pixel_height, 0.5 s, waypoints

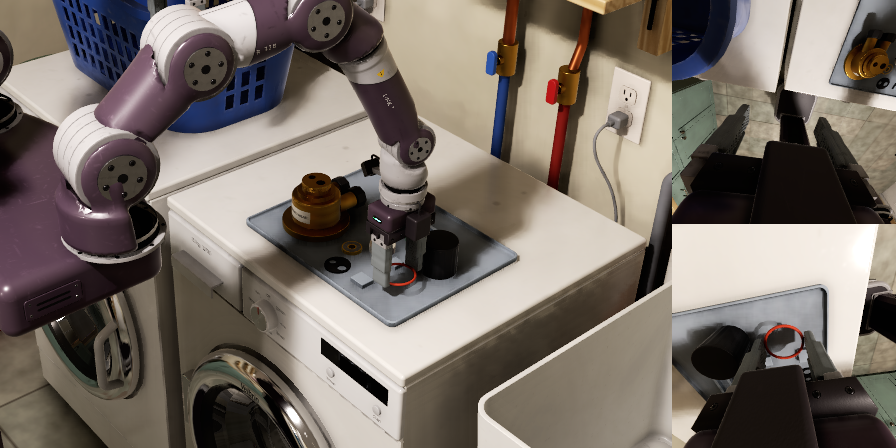R 112 987 1367, -1 100 0, -76 0 -65, 56. L -240 740 1665, 0 100 0, 65 0 -76, 94. Base. Camera 1031, 1 55 83, 100 -2 0

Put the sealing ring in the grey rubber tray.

R395281019500499500495 L176029292 B500500500
